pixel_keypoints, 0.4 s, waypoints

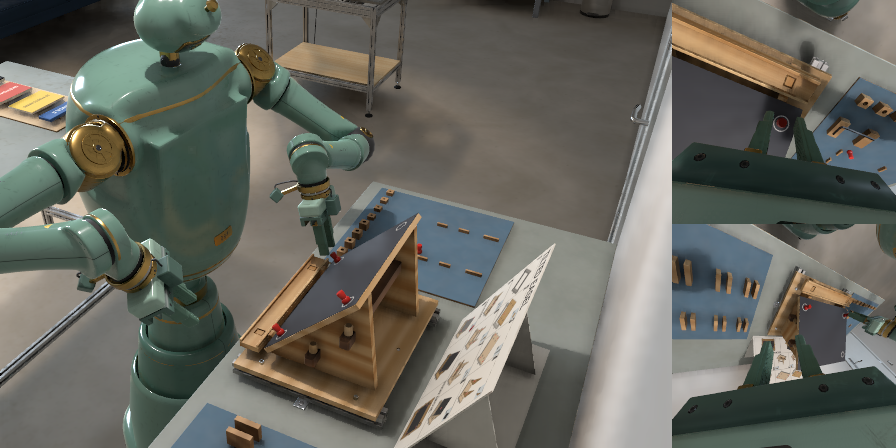R -227 130 1080, 42 50 75, -21 -75 62, 32. L -20 47 1528, 19 90 38, 30 -43 85, 29. Base. Camera 1037, 2 -82 -56

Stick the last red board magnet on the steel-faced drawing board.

R304572500 L517427536514495536517509535 B500500500
